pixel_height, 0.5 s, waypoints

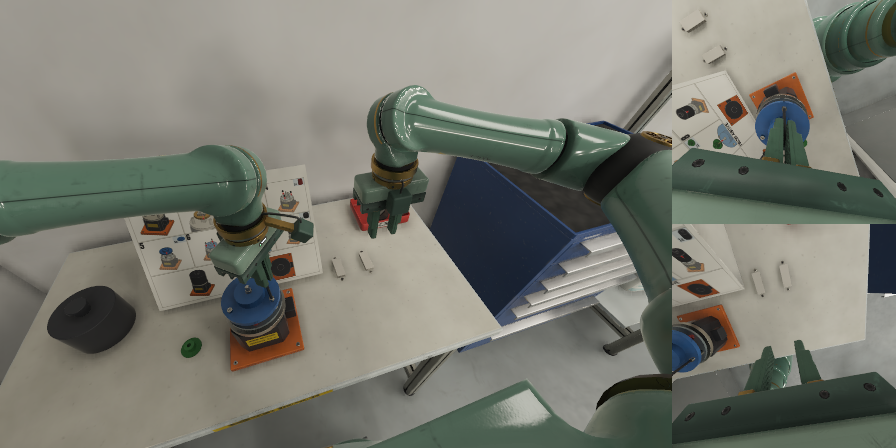R 89 365 340, 0 100 0, 96 0 28, 30. L -126 393 251, 1 100 0, -37 0 -93, 4. Base. Camera 627, 0 72 70, 100 0 0

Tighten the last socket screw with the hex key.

R381228263 L263275234502625500496 B500500500
